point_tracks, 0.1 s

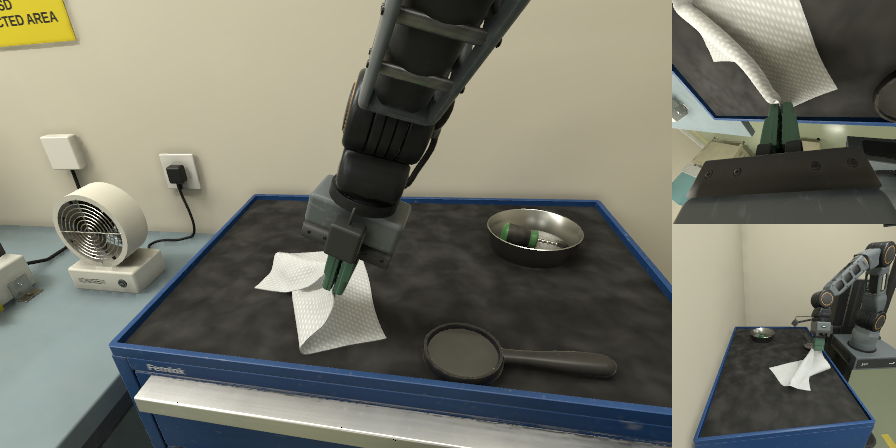R 3 58 452, -23 80 55, 92 36 -15, 2. Camera 343, -8 -88 -46
0: (366.6, 183.2, 0.387)
1: (329.0, 270.0, 0.454)
2: (347.1, 277.5, 0.451)

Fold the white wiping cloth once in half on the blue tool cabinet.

0: (396.8, 212.9, 0.395)
1: (354.2, 291.5, 0.464)
2: (369.7, 299.2, 0.461)
